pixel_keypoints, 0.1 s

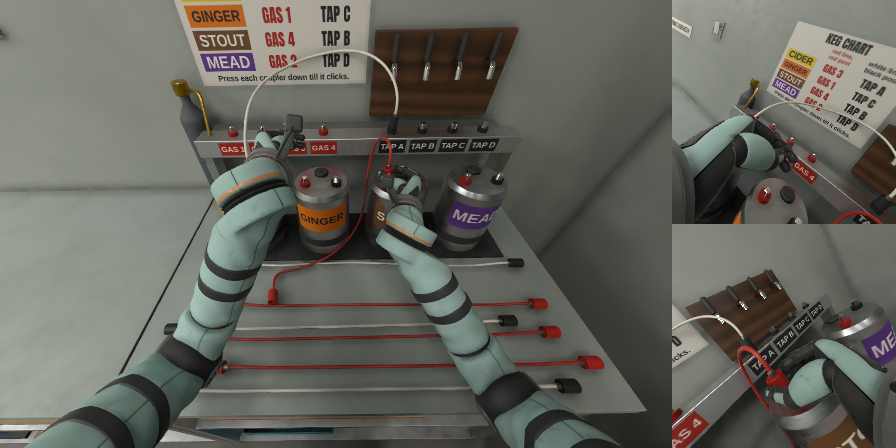R 112 -110 539, -46 -51 73, 88 -34 33, 15, tips 16 26 104, 19 53 106, 3 53 105. L -64 -147 436, 57 -37 73, 80 44 -40, 0, tips 12 -52 98, 17 -37 102, 4 -34 100. Base. Head 0 32. Camera 532, -1 -70 -71

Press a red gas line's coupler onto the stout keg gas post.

R589463512545430516553426507t500533484i498476489m500489495 L405390503t506480485i498516489m500504497 B500500500
